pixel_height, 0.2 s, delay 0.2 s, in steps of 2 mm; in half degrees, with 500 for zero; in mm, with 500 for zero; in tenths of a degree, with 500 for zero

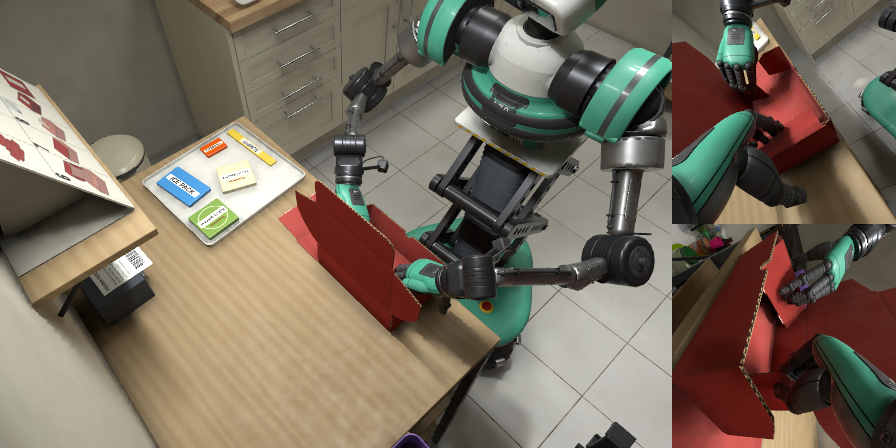R -9 913 625, -41 83 -39, 47 -17 -87, 0, tips 15 39 123, 20 52 125, 4 51 125, -12 52 120, -28 49 109. L 160 897 488, 3 100 -4, 69 -5 -73, 88, tips 15 -1 125, 21 -104 125, 4 -104 125, -13 -97 121, -27 -92 108. Base. Camera 1785, -2 80 60, 100 3 0

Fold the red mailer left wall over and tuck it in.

R342247431502500499500t504519492i499476487m500497499r500500500l500500500 L417292440503502502485t500489500i500502500m499501500r501499500l499502501 B500500500
